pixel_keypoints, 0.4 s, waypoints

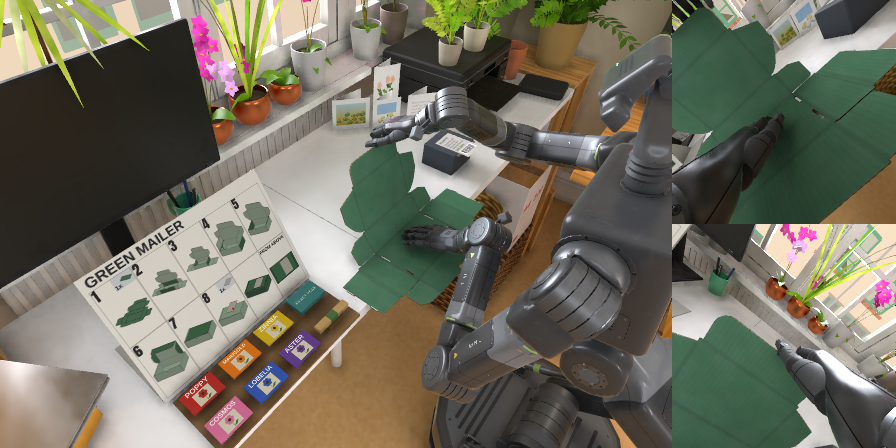R 145 -175 1166, -9 65 76, -77 -53 36, 0, tips 64 96 80, 23 80 105, 5 84 111, -13 79 106, -32 69 91. L 269 89 1193, -5 66 75, 66 58 -47, 30, tips 55 -104 74, 26 -144 96, 4 -154 101, -17 -144 98, -40 -123 85. Base. Camera 1609, -2 -72 -69

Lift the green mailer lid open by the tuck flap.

R565340499559400499553395499t500500500i500500501m500500501r500499500l500500500 L609506507606559506595547501t501500499i500500500m502518516r500500500l500500500
